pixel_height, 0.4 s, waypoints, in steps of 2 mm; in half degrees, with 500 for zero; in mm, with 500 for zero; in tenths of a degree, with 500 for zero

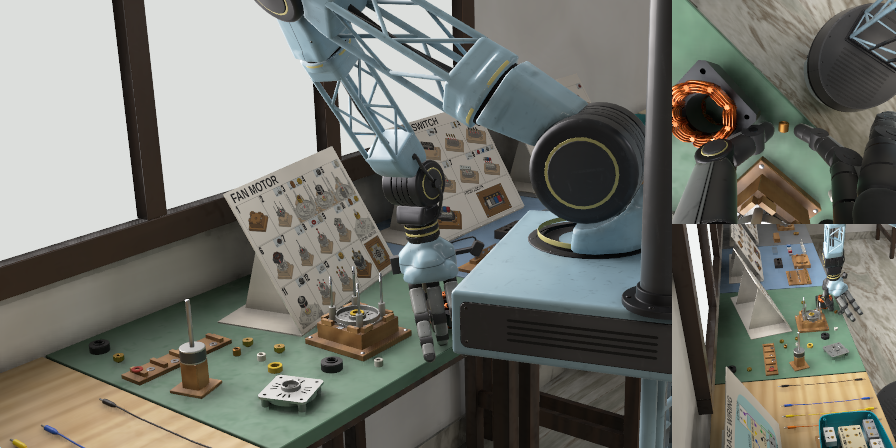R 149 700 1658, 14 99 1, 1 1 -100, 26, tips 0 -25 176, 30 120 161, 0 24 178, -30 122 159. Base. Camera 1524, -2 29 96, 100 6 0

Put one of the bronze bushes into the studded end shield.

R440329411499501500490t500504500i500504496m500495500r500503498 B500500500
